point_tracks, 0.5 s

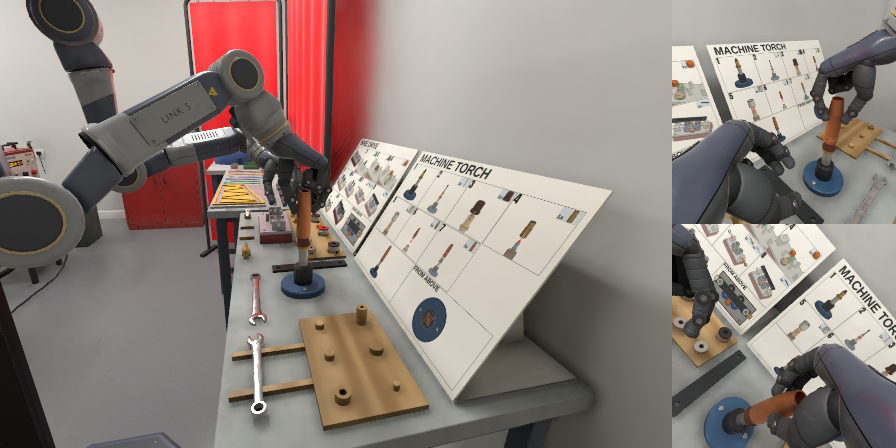R -61 -34 592, -2 95 30, 86 -14 49, 17, tips 15 30 124, 24 61 125, 6 64 125, -10 43 56, -22 42 51. L -127 -59 725, 0 92 -40, -97 10 22, 25, tips 15 -27 124, 23 -67 126, 6 -67 126, -10 -40 66, -21 -40 59. Base. Camera 328, 4 -95 -32
0: (301.3, 138.8, 0.557)
1: (293.1, 206.2, 0.583)
2: (311.3, 204.0, 0.602)
3: (0.015, 0.030, 0.124)
4: (0.024, 0.061, 0.125)
5: (0.006, 0.064, 0.125)
6: (-0.010, 0.043, 0.056)
7: (-0.022, 0.042, 0.051)
10: (282.9, 153.6, 0.773)
11: (270.6, 198.3, 0.730)
12: (289.0, 196.0, 0.720)
13: (0.015, -0.027, 0.124)
14: (0.023, -0.067, 0.126)
15: (0.006, -0.067, 0.126)
16: (-0.010, -0.040, 0.066)
17: (-0.021, -0.040, 0.059)
base: (0.000, 0.000, 0.000)

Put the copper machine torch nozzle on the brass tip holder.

0: (298.2, 140.7, 0.559)
1: (295.5, 207.5, 0.588)
2: (306.3, 206.0, 0.599)
3: (0.018, 0.060, 0.112)
4: (0.021, 0.049, 0.120)
5: (0.006, 0.047, 0.117)
6: (-0.010, 0.043, 0.055)
10: (283.1, 153.7, 0.773)
11: (270.7, 198.3, 0.730)
12: (289.1, 196.0, 0.720)
13: (0.014, -0.026, 0.124)
